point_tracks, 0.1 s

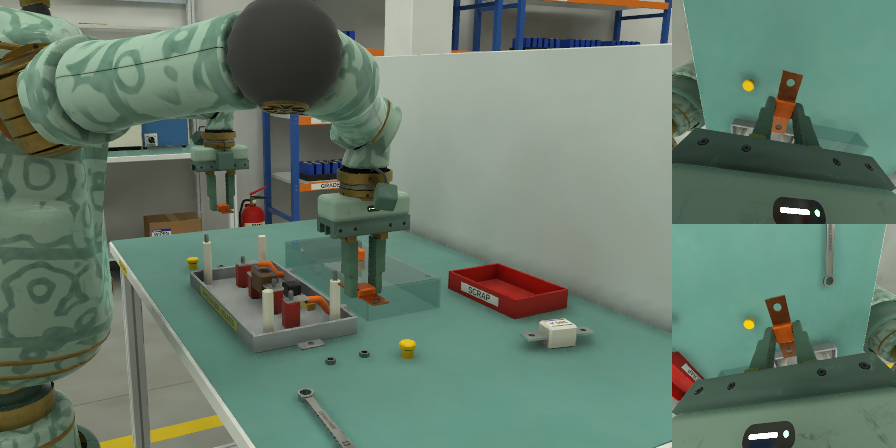R 35 79 846, 0 97 23, -89 10 -45, 25. L -240 -42 1367, 0 98 22, 89 -10 45, 25. Base. Camera 392, 0 -97 -22
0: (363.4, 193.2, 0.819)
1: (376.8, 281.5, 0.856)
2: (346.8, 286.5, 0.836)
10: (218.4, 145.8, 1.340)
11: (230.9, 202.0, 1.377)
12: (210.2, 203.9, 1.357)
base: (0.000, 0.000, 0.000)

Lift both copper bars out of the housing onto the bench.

0: (376.2, 214.3, 0.800)
1: (381.6, 305.3, 0.831)
2: (367.7, 307.9, 0.822)
10: (215.5, 154.1, 1.372)
11: (222.3, 209.4, 1.403)
12: (213.1, 210.2, 1.394)
